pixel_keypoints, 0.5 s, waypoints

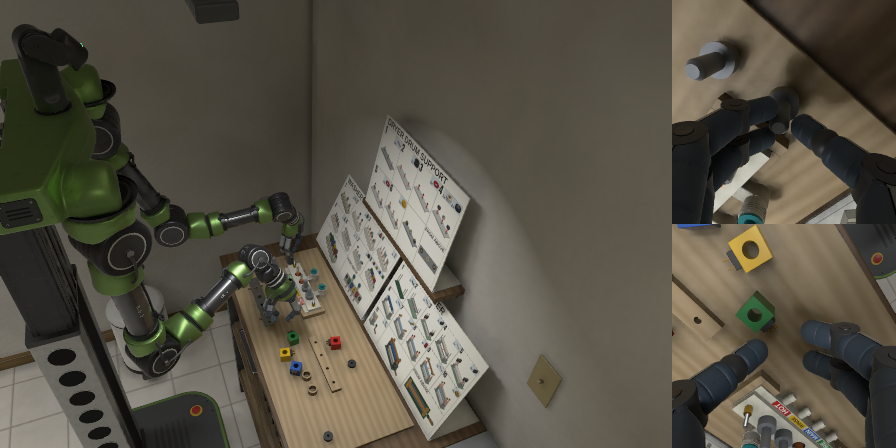R -160 275 1568, -4 76 65, -98 -17 14, 22, tips 0 -20 146, 12 20 146, -12 20 146. L -159 97 1876, -10 81 57, 56 -43 71, 9, tips 0 14 146, 12 -13 147, -12 -13 147. Base. Camera 1353, 4 -76 -65

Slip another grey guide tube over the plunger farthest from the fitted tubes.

R444595500453638500438634500t500500500i500500500m500500500 L456499501456538499453542503t500493498i500506499m500506499 B500500500
